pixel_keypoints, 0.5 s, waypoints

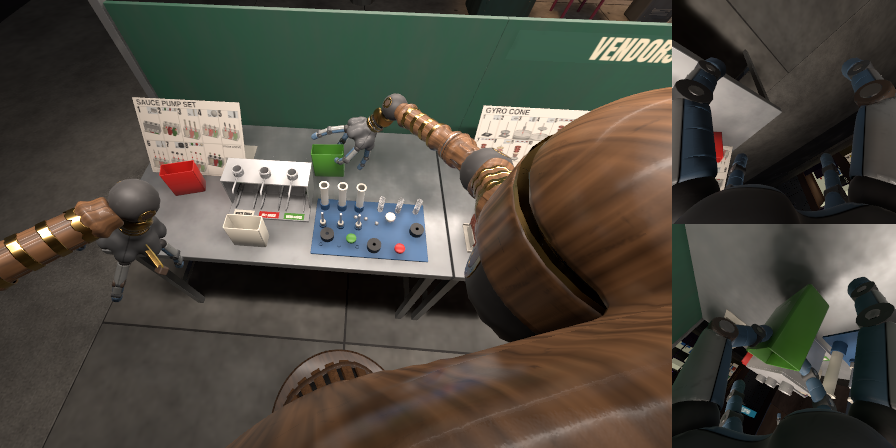R 11 -280 1130, -64 35 69, -8 86 -51, 51, tips 0 -35 177, 116 0 177, 1 35 178, -116 0 177. L -530 81 753, -52 45 72, 1 86 -52, 195, tips 0 110 179, 110 0 179, 0 -110 179, -110 0 179. Base. Camera 1772, 0 -51 -86

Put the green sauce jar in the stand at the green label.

R526326392502349398502365402t500522489i500500500m500468482r500500500 L298516499282605500311493499
